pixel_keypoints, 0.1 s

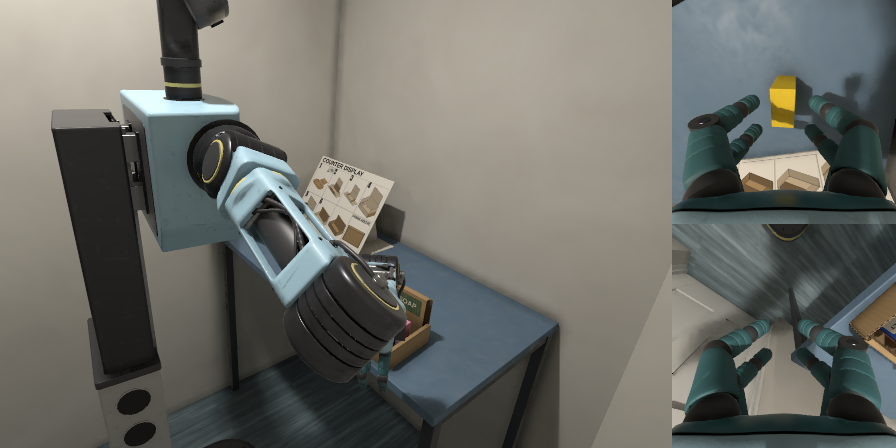R 75 290 768, 1 93 37, 21 -37 91, 28, tips 19 -22 131, 19 22 131, -19 22 131, -19 -22 131. L -222 -24 1480, -3 95 31, -36 -30 88, 50, tips 19 33 131, 19 -33 131, -19 -33 131, -19 33 131. Base. Camera 1457, 6 -92 -39

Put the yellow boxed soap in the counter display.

R539645500536734504539711497t500500501i500500500m500500501r500500500 L439450505438493502442500509t500496500i500505500m500506500r500495500 B500500500
